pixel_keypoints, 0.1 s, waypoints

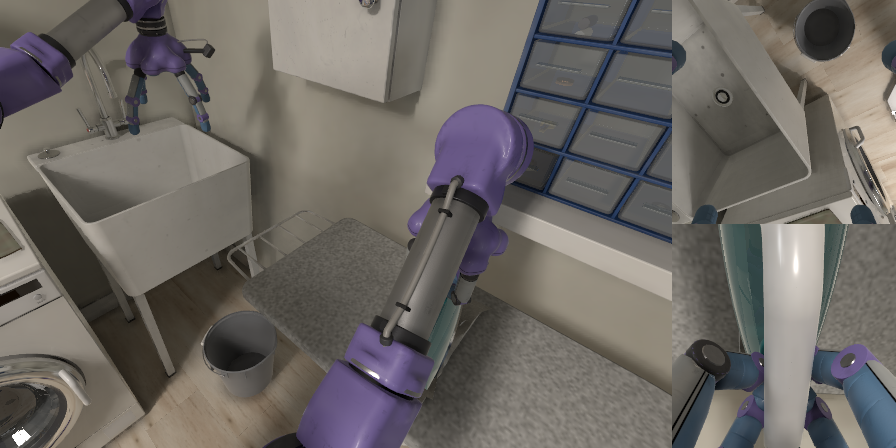R 177 97 584, 4 68 73, -16 -72 68, 4, tips 0 -12 173, 9 0 172, 1 11 173, -9 -1 173. L -411 -285 869, -9 71 69, 86 41 -30, 195, tips 0 110 179, 110 0 179, 0 -110 179, -110 0 179. Camera 1463, 3 -79 -61

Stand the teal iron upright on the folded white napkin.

R624542528610618517606605512t500513492i480501486m500482487r522501485 L325256500m500500500
